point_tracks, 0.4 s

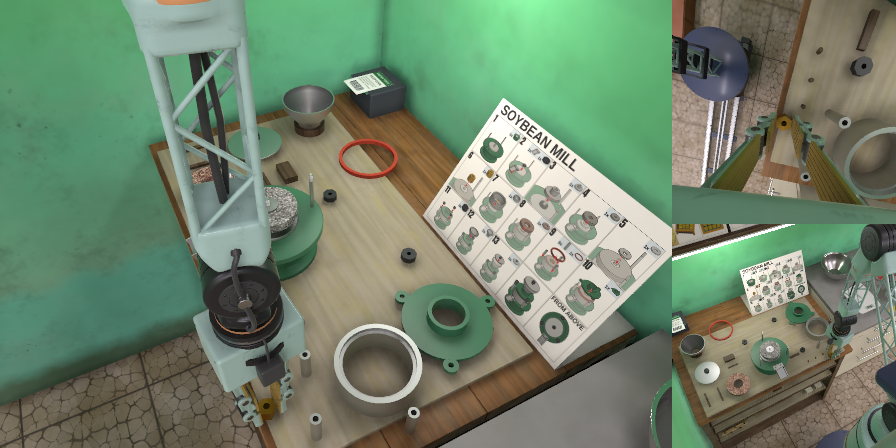R -110 283 829, 0 70 72, 84 -38 37, 29. Base. Camera 835, 0 -70 -72
0: (257.2, 364.6, 0.743)
1: (251.0, 411.1, 0.820)
2: (279.1, 395.1, 0.838)
base: (0.000, 0.000, 0.000)

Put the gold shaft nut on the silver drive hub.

0: (256.4, 351.1, 0.736)
1: (255.3, 397.0, 0.815)
2: (273.8, 385.6, 0.828)
